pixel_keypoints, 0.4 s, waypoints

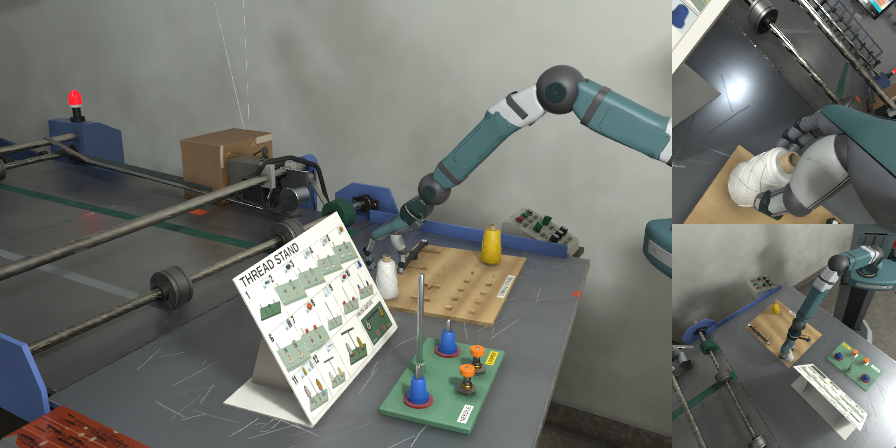R 123 104 1750, 2 95 32, -88 -14 45, 56, tips 15 11 125, 24 82 126, 7 83 125. Base. Camera 757, -2 -95 -32

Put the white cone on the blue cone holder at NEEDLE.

R549493500561565501537558499t500505500i500495500m500495500
